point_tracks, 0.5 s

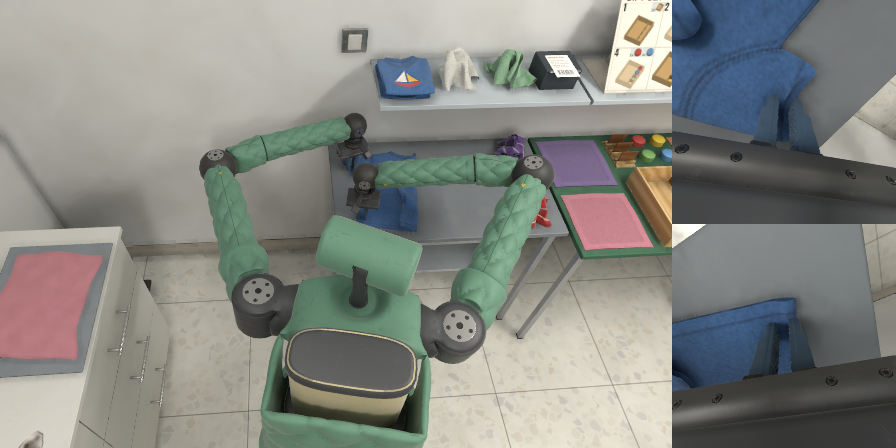R 91 -28 1761, -3 61 80, -99 -13 6, 13. L 58 -221 1908, -4 61 80, -92 28 -26, 13. Base. Camera 2120, 3 -61 -79
0: (362.9, 193.1, 1.666)
1: (365.1, 215.6, 1.760)
2: (355.9, 214.5, 1.762)
10: (352.0, 142.9, 1.812)
11: (346.1, 166.8, 1.903)
12: (353.9, 164.6, 1.912)
base: (0.000, 0.000, 0.000)

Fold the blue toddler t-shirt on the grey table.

0: (364.7, 193.7, 1.668)
1: (365.4, 216.3, 1.763)
2: (358.5, 215.4, 1.764)
10: (353.1, 142.9, 1.816)
11: (348.1, 166.5, 1.908)
12: (354.1, 164.9, 1.915)
